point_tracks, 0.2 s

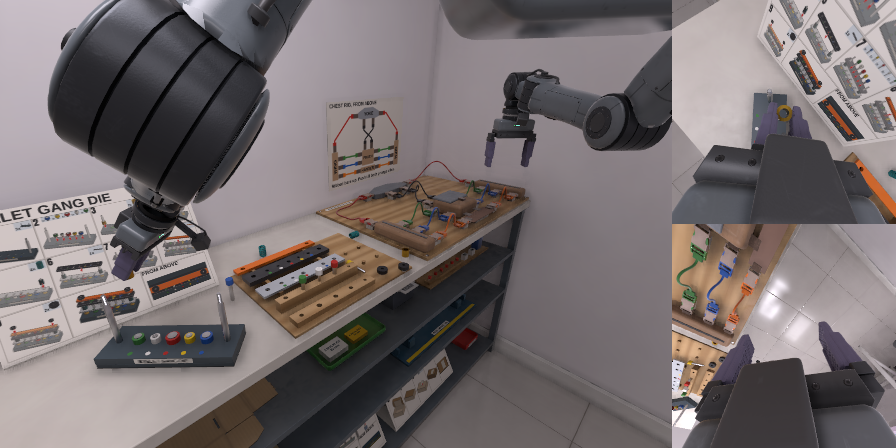R 506 -183 971, 2 91 40, 100 1 -8, 94. L -387 81 606, -59 70 39, 12 -40 91, 20. Base. Camera 490, -2 -92 -40
0: (513.4, 119.1, 0.922)
1: (485.6, 161.3, 0.975)
2: (525.5, 161.1, 0.966)
10: (150.4, 220.6, 0.559)
11: (134.0, 260.9, 0.625)
12: (118.7, 272.3, 0.588)
base: (0.000, 0.000, 0.000)

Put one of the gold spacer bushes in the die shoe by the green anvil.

0: (513.4, 119.1, 0.922)
1: (485.6, 161.3, 0.975)
2: (525.4, 161.2, 0.966)
10: (131.4, 225.9, 0.555)
11: (109.5, 270.6, 0.604)
12: (102.1, 276.7, 0.586)
